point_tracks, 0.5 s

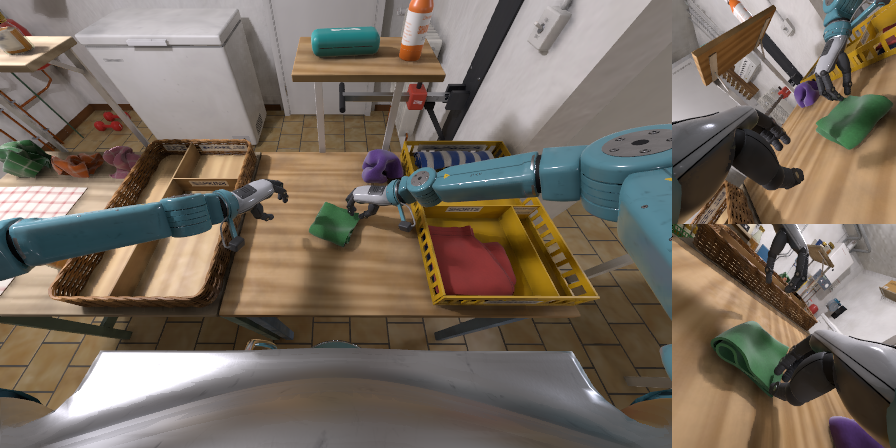R 64 -32 665, -20 45 87, -88 -47 4, 12, tips 15 33 124, 21 60 125, 4 61 125. L -157 -44 591, 20 27 94, -54 83 -12, 41, tips 15 -19 124, 21 -75 125, 4 -75 125. Base. Head 0 57. Camera 581, 0 -54 -84
0: (370.1, 188.9, 0.560)
1: (361.3, 214.9, 0.664)
2: (351.7, 209.8, 0.665)
3: (0.015, 0.033, 0.124)
4: (0.021, 0.060, 0.125)
5: (0.004, 0.061, 0.125)
10: (250.0, 187.1, 0.477)
11: (268.7, 215.9, 0.587)
12: (281.9, 196.7, 0.594)
13: (0.015, -0.019, 0.124)
14: (0.021, -0.075, 0.125)
15: (0.004, -0.075, 0.125)
base: (0.000, 0.000, 0.000)
head: (0.001, 1.000)

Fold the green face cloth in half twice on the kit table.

0: (364.2, 190.0, 0.573)
1: (361.7, 217.6, 0.674)
2: (348.7, 211.5, 0.680)
3: (0.015, 0.026, 0.124)
4: (0.021, 0.068, 0.125)
5: (0.004, 0.067, 0.125)
10: (250.2, 187.1, 0.477)
11: (268.8, 215.9, 0.587)
12: (282.1, 196.7, 0.594)
